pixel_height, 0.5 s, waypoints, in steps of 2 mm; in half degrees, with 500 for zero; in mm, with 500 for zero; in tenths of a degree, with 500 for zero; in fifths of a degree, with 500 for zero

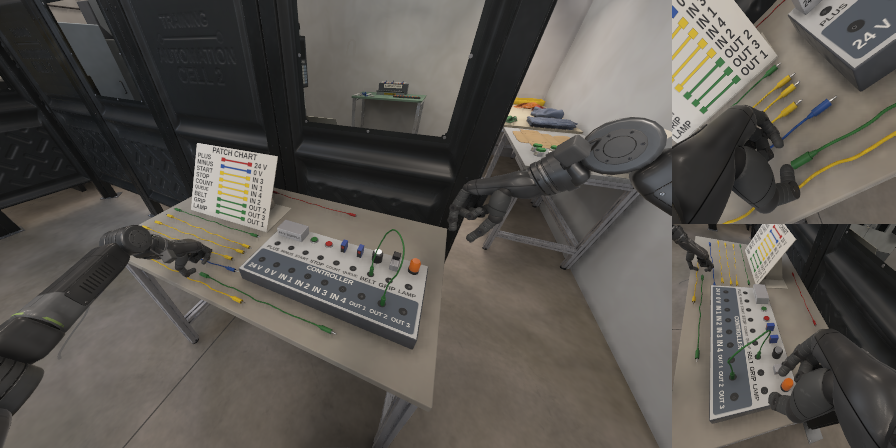R 251 279 344, -28 94 -18, -53 0 85, 12, tips 15 28 125, 15 66 126, 7 44 74, -10 40 66, -22 39 59. L -436 549 482, 0 100 0, -40 0 -92, 12, tips 17 -28 106, 17 -66 108, 6 -43 74, -10 -40 66, -21 -39 59. Base. Head 0 34. Camera 1382, 0 61 79, 100 0 0

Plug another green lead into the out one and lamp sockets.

R462229551500500500501t500500500i500500500m500500499r500500500l500500500 L202275399501502500499t500500499i499500500m500500500r500500500l499500500 B500500500 E500500
